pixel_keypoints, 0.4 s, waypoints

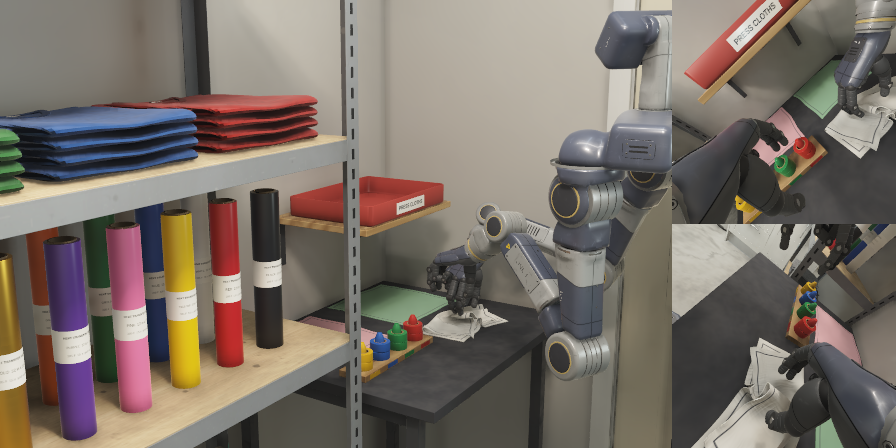R 328 207 2107, 1 97 24, -71 17 -69, 52, tips 15 14 125, 23 80 126, 6 80 125, -10 41 66, -21 39 59. L 258 154 1886, -13 92 37, 67 35 -65, 68, tips 15 -5 124, 24 -88 125, 6 -88 125, -10 -40 67, -21 -39 60. Base. Camera 1490, -2 -97 -22

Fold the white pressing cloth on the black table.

R633568500638631500623640503t500505500i500496499m500495500r499500500l500500501 L622528500627611501599590499t500500500i500500500m500499500r500500500l499500499 B500500500
